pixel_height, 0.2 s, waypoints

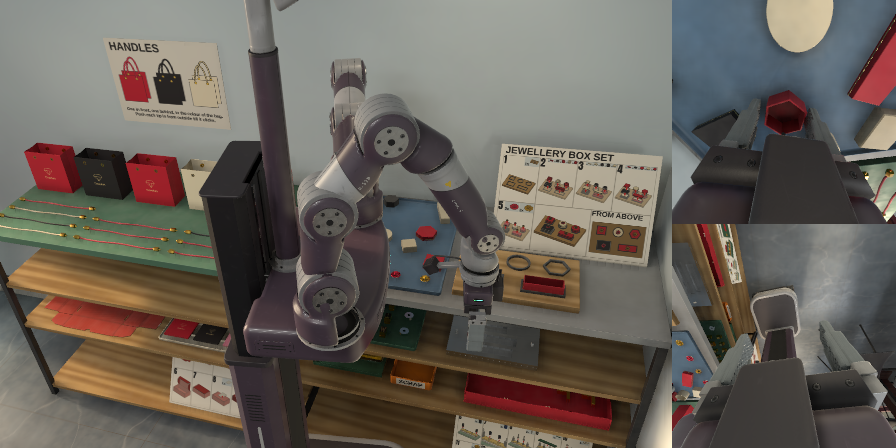R 219 871 893, 0 100 0, -15 0 -99, 94. L -4 1093 1601, -1 100 0, -65 0 -76, 63. Base. Camera 1122, -3 57 82, 100 6 0

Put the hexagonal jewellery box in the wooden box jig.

R473325251 L354219029500500499490 B500500500
